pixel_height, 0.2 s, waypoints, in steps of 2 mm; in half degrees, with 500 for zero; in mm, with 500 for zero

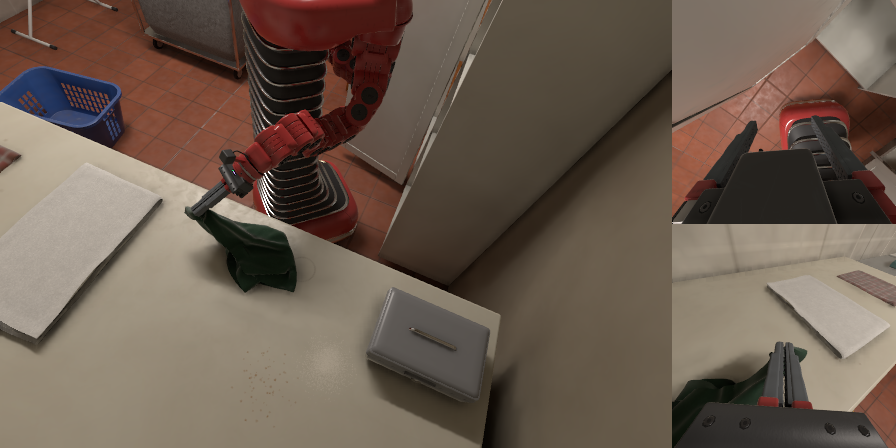R -239 722 467, -73 51 -45, -53 0 85, 2. L 335 1053 1437, 0 100 0, 38 0 -92, 80. Camera 1750, 10 84 53, 99 -12 0

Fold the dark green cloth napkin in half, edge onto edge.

R192217491505501492501 L379086349
